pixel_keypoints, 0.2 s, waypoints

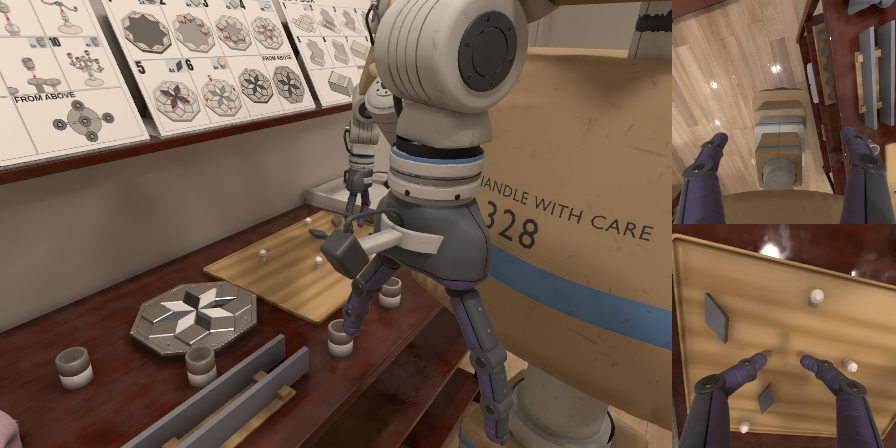R 49 3 1098, -7 93 36, -46 29 -84, 38, tips 0 -28 146, 0 27 147. L 63 113 354, -1 92 40, -64 -31 70, 126, tips 0 75 146, 0 -74 147. Base. Camera 1276, 1 -92 -40

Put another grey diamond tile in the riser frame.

R536428532540489533528501532t500501500i500500500 L591504500516645500658793500 B500500500
